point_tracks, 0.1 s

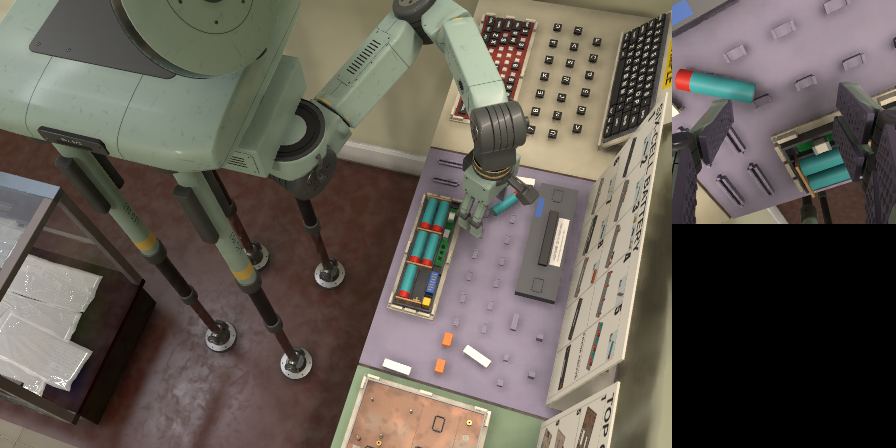R 266 -26 1250, 12 47 87, -69 67 -27, 74. Camera 1991, -12 -47 -87
0: (490.1, 172.0, 1.145)
1: (501.6, 190.6, 1.263)
2: (468.1, 226.1, 1.237)

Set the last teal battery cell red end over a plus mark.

0: (511.5, 159.6, 1.156)
1: (524.6, 181.7, 1.270)
2: (485.5, 211.8, 1.251)
